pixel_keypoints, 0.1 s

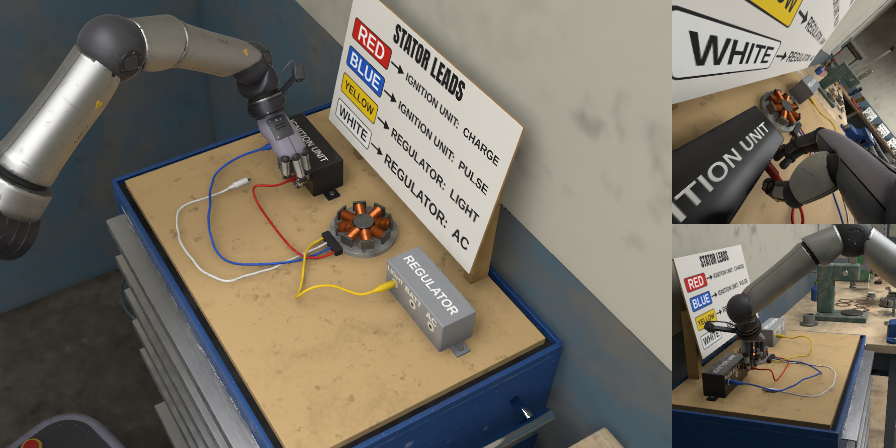R -70 -85 1525, 4 68 73, 52 62 -59, 23, tips 13 22 104, 20 57 106, 5 57 106, -8 34 55. Base. Camera 1067, 0 -70 -71

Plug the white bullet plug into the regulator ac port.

R449337496448411494458430496t500500500i500499499m500500500r500500500 B500500500
